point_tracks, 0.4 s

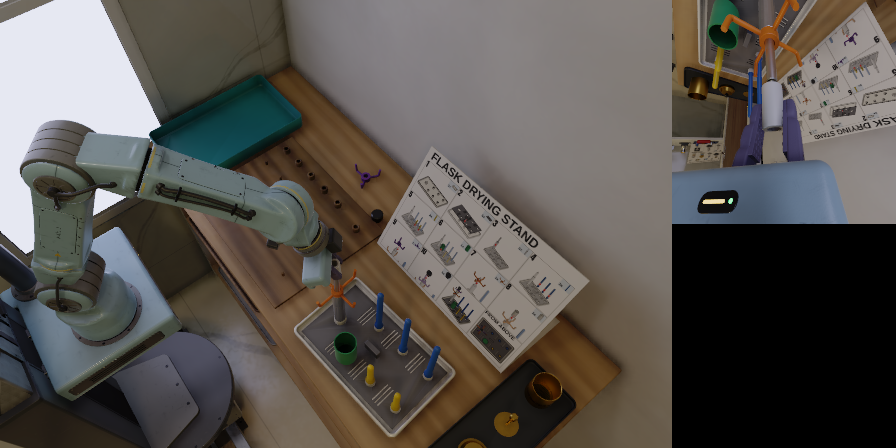R 0 73 987, 45 49 75, 4 -85 53, 20. Base. Camera 1145, -5 -54 -84
0: (303.8, 231.6, 0.897)
1: (334.5, 270.9, 0.977)
2: (335.4, 252.2, 0.998)
base: (0.000, 0.000, 0.000)

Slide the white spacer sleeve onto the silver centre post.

0: (305.1, 237.8, 0.916)
1: (335.3, 271.4, 1.000)
2: (335.7, 261.8, 1.011)
